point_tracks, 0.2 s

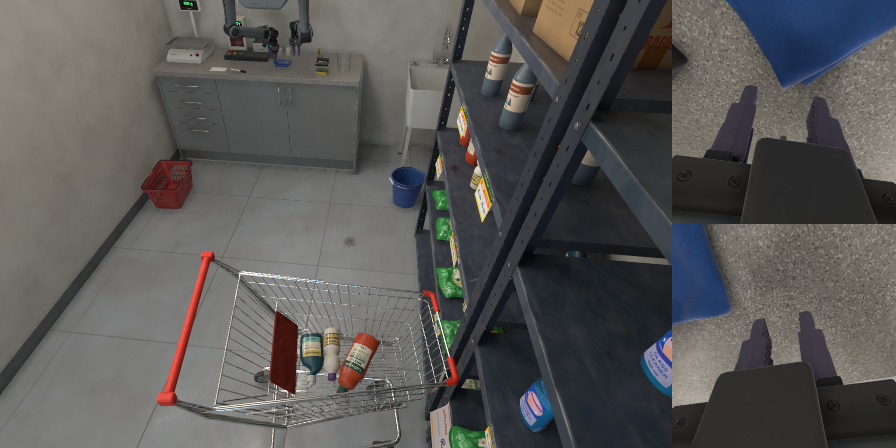R -321 -1384 3079, -1 73 68, 99 12 -12, 28. L -516 -1366 3124, -10 64 77, 53 69 -50, 47. Base. Camera 2093, 1 -74 -68
0: (294.7, 37.3, 2.997)
1: (292.8, 52.8, 3.082)
2: (298.5, 53.2, 3.076)
10: (272.1, 43.2, 3.032)
11: (274.3, 59.6, 3.108)
12: (270.7, 55.8, 3.141)
base: (0.000, 0.000, 0.000)

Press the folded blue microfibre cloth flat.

0: (294.6, 37.3, 2.997)
1: (292.7, 52.8, 3.082)
2: (298.4, 53.2, 3.076)
10: (272.1, 43.3, 3.033)
11: (274.3, 59.7, 3.108)
12: (270.7, 55.9, 3.142)
